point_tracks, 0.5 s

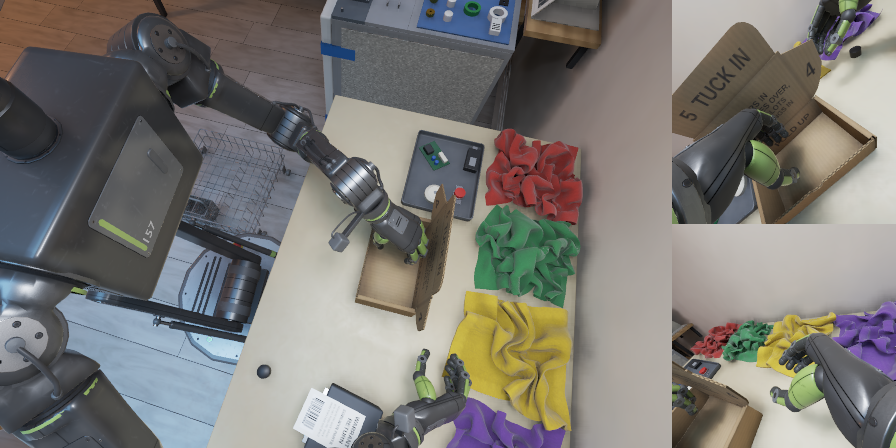R 195 254 656, 18 -58 80, 98 21 -6, 36, tips 15 22 124, 21 73 125, 4 73 125, -12 73 122, -28 74 109. L 126 59 748, 4 39 92, -90 -39 21, 50, tips 15 -14 125, 21 -80 126, 4 -80 126, -12 -80 122, -27 -82 109. Base. Camera 1615, -1 -37 -93
0: (443.3, 423.9, 0.560)
1: (423.9, 354.3, 0.658)
2: (453.5, 361.3, 0.654)
3: (0.015, 0.022, 0.124)
4: (0.021, 0.073, 0.125)
5: (0.004, 0.073, 0.125)
6: (-0.012, 0.073, 0.122)
7: (-0.028, 0.074, 0.109)
10: (401.1, 229.6, 0.637)
11: (378.6, 243.9, 0.755)
12: (409.1, 257.1, 0.741)
13: (0.015, -0.014, 0.125)
14: (0.021, -0.080, 0.126)
15: (0.004, -0.080, 0.126)
16: (-0.012, -0.080, 0.122)
17: (-0.027, -0.082, 0.109)
base: (0.000, 0.000, 0.000)

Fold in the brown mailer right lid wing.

0: (447.8, 423.0, 0.560)
1: (428.1, 353.6, 0.658)
2: (457.5, 360.7, 0.654)
6: (-0.012, 0.072, 0.122)
10: (400.8, 229.3, 0.637)
11: (378.2, 243.6, 0.755)
12: (408.9, 256.9, 0.741)
16: (-0.012, -0.079, 0.122)
